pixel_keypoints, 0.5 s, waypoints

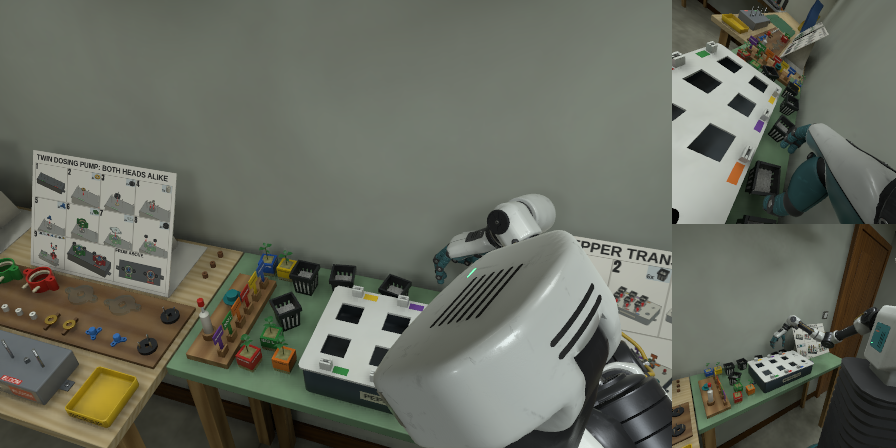R 262 120 1207, 5 78 62, -90 -24 37, 71, tips 15 4 125, 23 90 125, 6 90 125, -10 41 66, -22 39 60. Base. Camera 997, -6 -78 -63

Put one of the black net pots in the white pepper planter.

R628529525647595532600590516t500500500i500500500m500500500r500500500l500500500 B500500500
